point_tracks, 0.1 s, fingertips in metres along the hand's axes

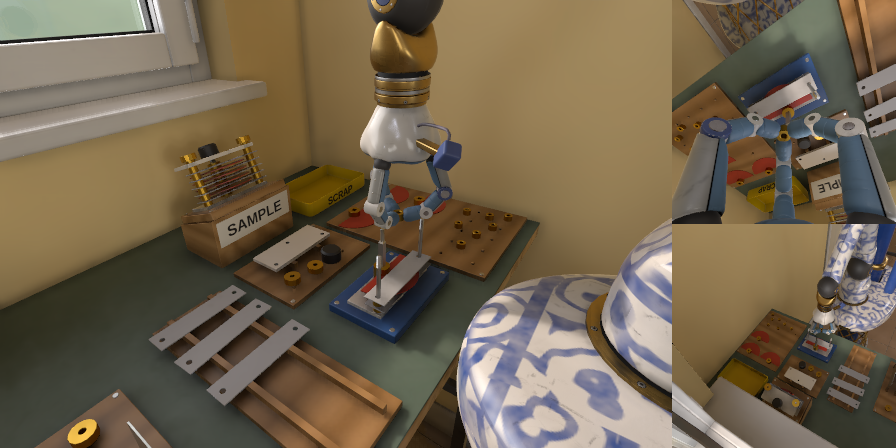R 80 -5 491, 5 87 50, -99 -3 15, 10, tips 0 -14 132, 11 6 132, -11 6 132. Base. Camera 365, -5 -87 -49
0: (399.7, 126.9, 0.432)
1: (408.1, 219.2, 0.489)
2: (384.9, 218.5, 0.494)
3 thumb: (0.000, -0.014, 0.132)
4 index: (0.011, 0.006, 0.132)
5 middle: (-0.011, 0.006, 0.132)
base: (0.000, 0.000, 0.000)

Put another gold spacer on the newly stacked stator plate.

0: (384.1, 141.5, 0.408)
1: (390.7, 237.1, 0.465)
2: (374.3, 236.5, 0.468)
3 thumb: (0.000, -0.007, 0.128)
4 index: (0.002, 0.001, 0.125)
5 middle: (-0.001, 0.000, 0.125)
